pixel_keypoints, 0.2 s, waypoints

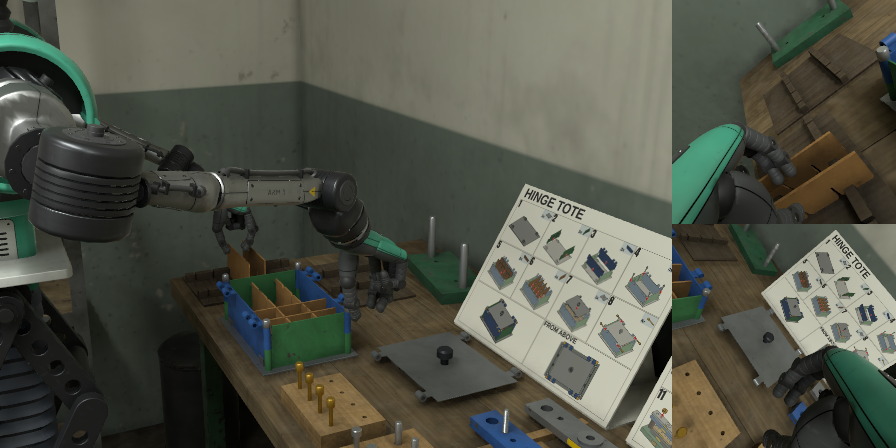R 42 116 1149, 0 95 30, 65 -23 73, 31, tips 15 24 124, 24 70 125, 6 70 125, -10 40 66, -22 39 60. L -215 47 1746, 5 95 32, -91 18 -37, 26, tips 15 -26 124, 23 -67 126, 6 -67 125, -10 -40 66, -22 -39 59. Base. Camera 664, 0 -95 -31

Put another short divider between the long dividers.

R530500500517630499541612501t500500500m500500500r500500500l500500500 L397466501393547502410542501t500499500i501502500m500501500r500500500l500500500 B500500500
